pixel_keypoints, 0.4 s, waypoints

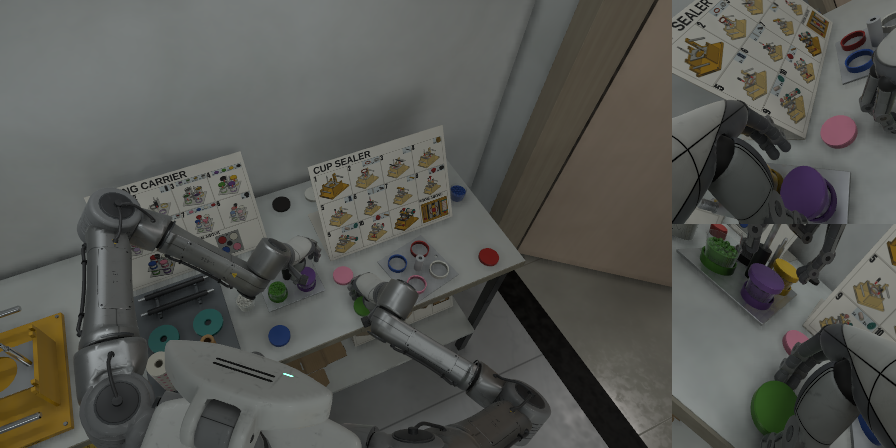R 75 222 1306, 0 58 82, -52 -70 49, 55, tips 12 10 133, 26 81 136, 7 82 135, -11 45 67. L -84 122 1292, 2 58 82, -48 72 -50, 69, tips 11 -7 134, 26 -92 136, 7 -92 135, -11 -43 70. Base. Camera 1203, -1 -59 -81

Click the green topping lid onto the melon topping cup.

R528586496531629499520603494t501505500i500499500m500500500r500499501 L461489466457546469472512467t501498500i500500500m500500500r500500501 B500500500
